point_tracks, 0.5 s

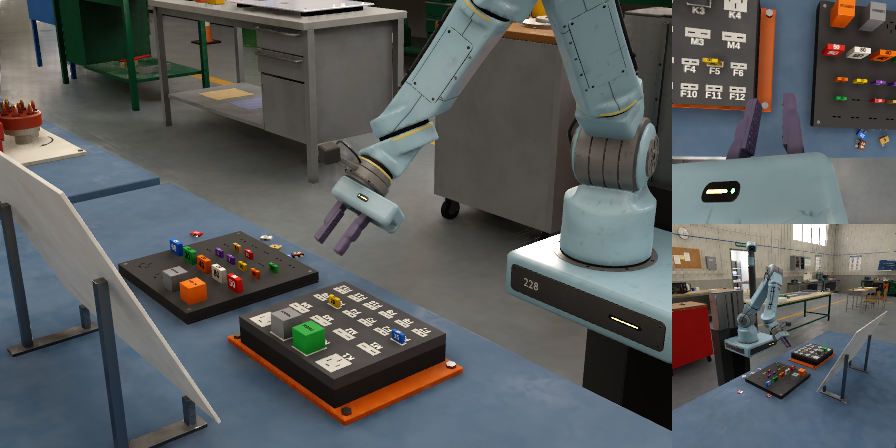R -14 17 1208, -59 79 -16, -73 -44 51, 26. Base. Camera 537, -2 -94 -35
0: (374.1, 168.4, 1.227)
1: (336.7, 242.0, 1.196)
2: (313.1, 227.4, 1.220)
base: (0.000, 0.000, 0.000)

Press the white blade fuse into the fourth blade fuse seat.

0: (327.3, 146.8, 1.292)
1: (309.8, 225.5, 1.291)
2: (284.6, 214.1, 1.308)
